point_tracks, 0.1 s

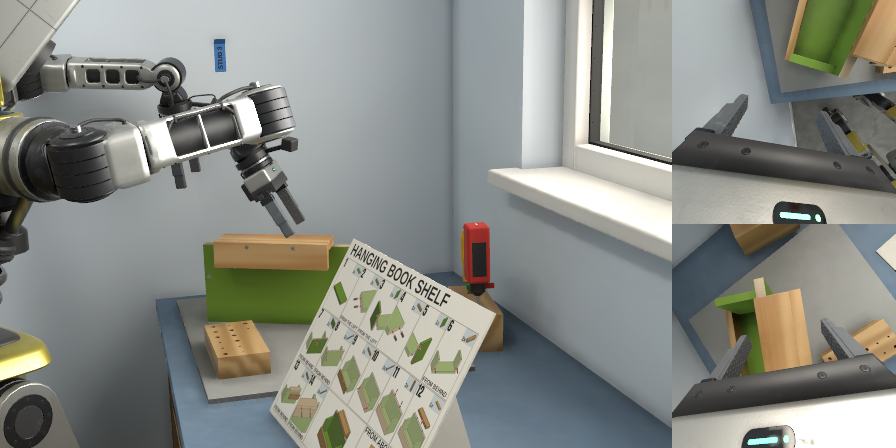R -82 -1 1812, 52 84 13, -14 23 -96, 98. L -305 -103 1962, 13 93 35, -14 37 -92, 96. Base. Camera 613, -3 -98 -22
0: (258.4, 168.9, 1.797)
1: (297.5, 215.5, 1.869)
2: (286.3, 229.8, 1.755)
10: (176.2, 116.9, 1.920)
11: (179.0, 182.3, 1.909)
12: (194.7, 164.4, 2.015)
base: (0.000, 0.000, 0.000)

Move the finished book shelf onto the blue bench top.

0: (240.1, 169.0, 1.811)
1: (276.7, 217.7, 1.882)
2: (262.3, 231.5, 1.769)
10: (176.2, 116.7, 1.920)
11: (179.1, 182.1, 1.909)
12: (194.8, 164.2, 2.015)
